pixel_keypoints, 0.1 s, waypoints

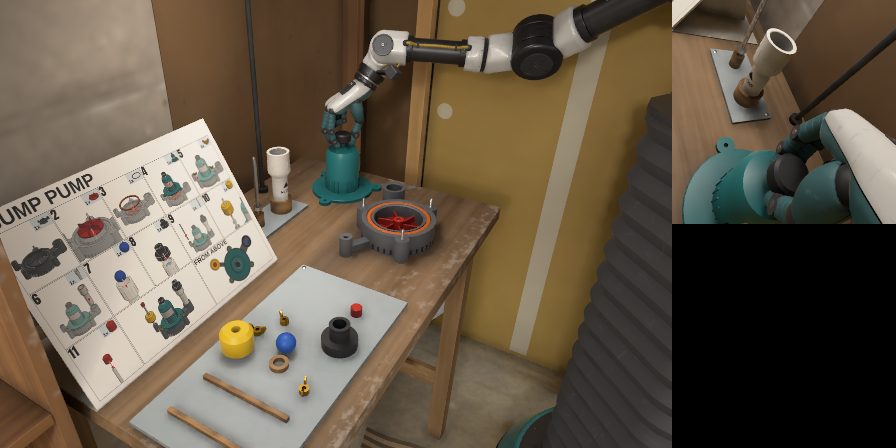R 18 -192 1238, 2 88 47, -97 13 -21, 18, tips 15 30 123, 24 65 125, 6 62 123, -9 41 58, -21 41 52. Base. Camera 1410, 0 -85 -52

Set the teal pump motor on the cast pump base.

R505280488511358487501359490t505540479i496477491m499484492r500500500l500500500 B500500500
